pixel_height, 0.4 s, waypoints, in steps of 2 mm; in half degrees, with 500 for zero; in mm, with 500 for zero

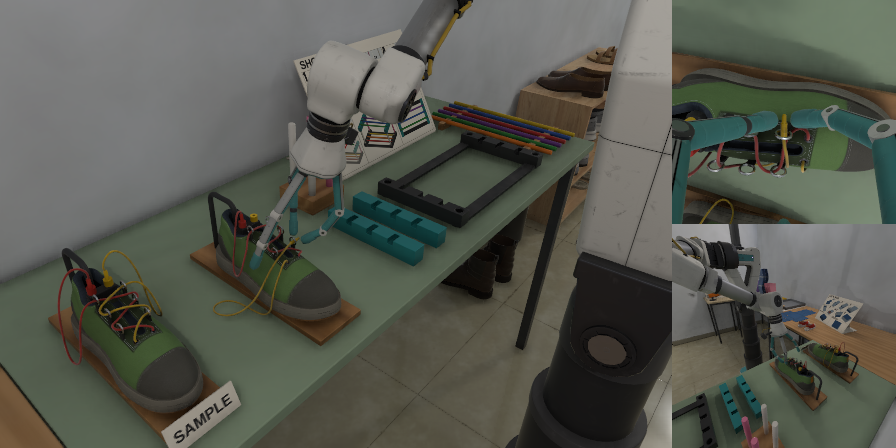R -63 504 746, -24 96 11, 41 20 -89, 76, tips 0 -13 200, 12 6 200, -93 53 196. Camera 1419, 0 54 84, 100 -1 0

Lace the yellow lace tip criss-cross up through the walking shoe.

R295237454500500500499t500500500i500500500m501500500
